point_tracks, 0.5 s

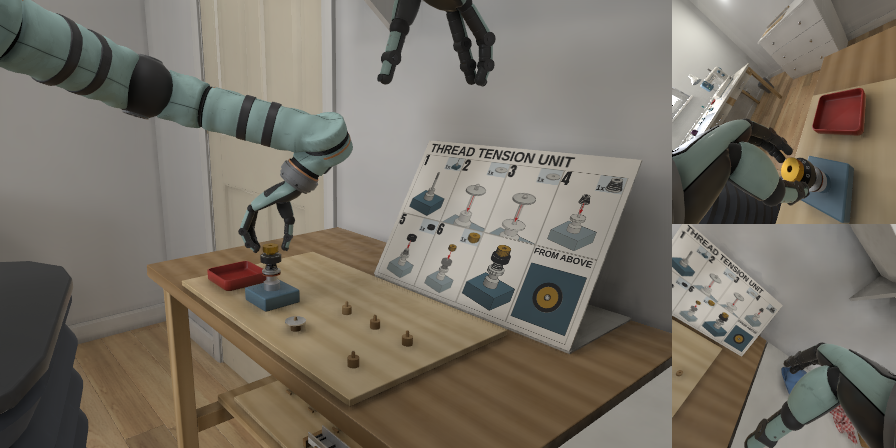R 94 -147 521, 0 97 24, 94 -9 34, 81, tips 13 -10 103, 18 89 104, 3 89 105. L -111 35 903, 1 97 25, 100 -2 1, 36, tips 13 -15 105, 20 -63 105, 5 -63 105. Base. Camera 367, -1 -97 -24
0: (436.5, -62.0, 0.492)
1: (384.5, 72.6, 0.504)
2: (474.9, 73.4, 0.538)
3: (0.013, -0.010, 0.103)
4: (0.018, 0.089, 0.104)
5: (0.003, 0.089, 0.105)
10: (266.1, 173.2, 0.874)
11: (285.7, 243.1, 0.903)
12: (252.9, 243.7, 0.903)
13: (0.013, -0.015, 0.105)
14: (0.020, -0.063, 0.105)
15: (0.005, -0.063, 0.105)
base: (0.000, 0.000, 0.000)

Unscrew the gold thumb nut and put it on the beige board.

0: (436.9, -61.6, 0.492)
1: (385.0, 72.9, 0.504)
2: (475.2, 73.6, 0.538)
10: (266.3, 173.3, 0.874)
11: (281.5, 243.3, 0.904)
12: (257.4, 243.6, 0.903)
13: (0.013, -0.024, 0.105)
14: (0.020, -0.055, 0.106)
15: (0.005, -0.056, 0.105)
